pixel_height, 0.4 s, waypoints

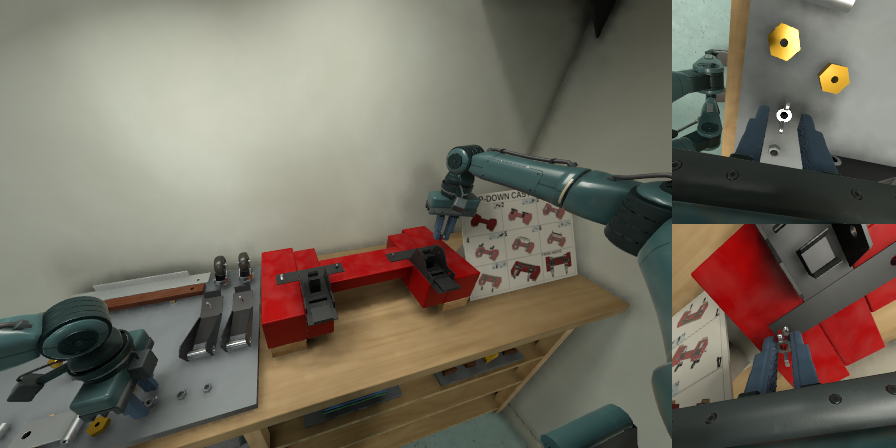R 292 346 517, -1 100 1, -100 -1 10, 15. L -348 481 186, 0 100 -1, -26 1 96, 32. Base. Head -15 31. Camera 525, 0 52 86, 100 0 0

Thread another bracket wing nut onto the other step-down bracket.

R440234180500500500485 L146401030500501500468 B500500500
